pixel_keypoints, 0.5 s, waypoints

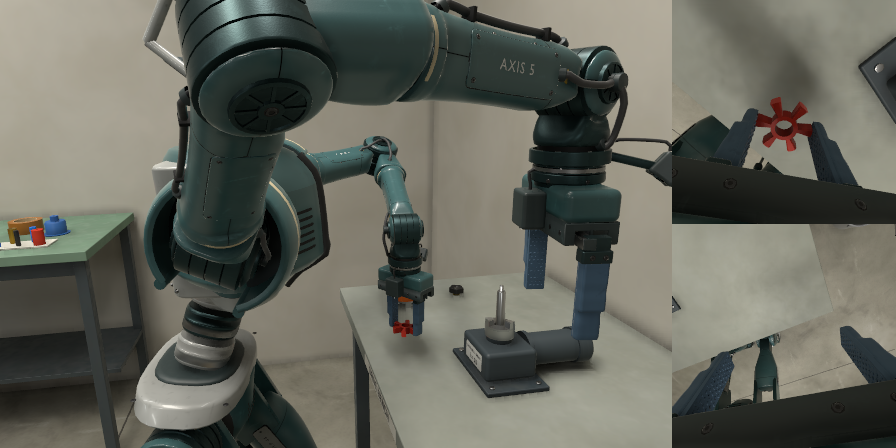R 223 76 485, 3 97 25, -2 25 -97, 110. L 146 212 1012, 4 97 24, 69 15 -71, 53. Base. Camera 523, -3 -97 -25

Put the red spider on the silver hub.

R728435500 L594473441602568439584555446 B500500500
